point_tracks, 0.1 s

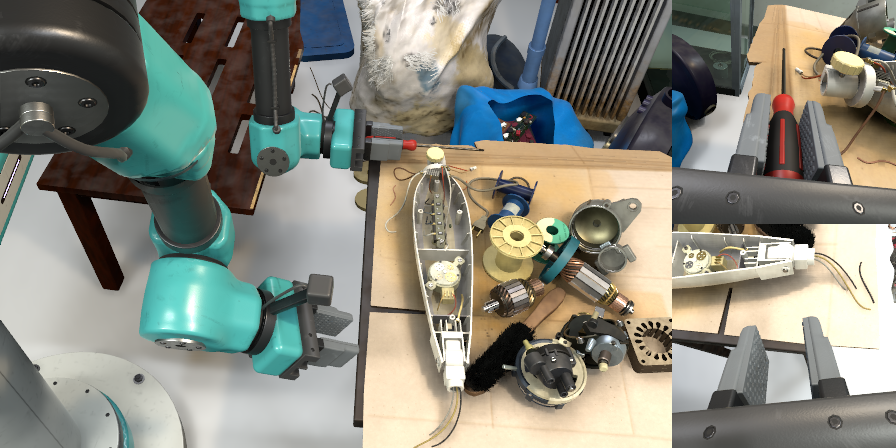R 3 132 770, 81 26 53, 16 76 -63, 30. L 97 -135 1111, 100 8 -1, -7 77 -63, 23. Camera 807, 0 -64 -77
0: (245.4, 318.6, 0.707)
1: (333.9, 319.3, 0.785)
2: (341.0, 357.3, 0.754)
10: (321.4, 136.0, 1.112)
11: (393.4, 150.9, 1.098)
12: (393.7, 132.8, 1.125)

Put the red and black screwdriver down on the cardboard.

0: (245.3, 318.7, 0.707)
1: (333.8, 319.4, 0.785)
2: (340.9, 357.3, 0.754)
10: (321.4, 137.9, 1.116)
11: (393.2, 150.2, 1.105)
12: (393.4, 137.3, 1.125)
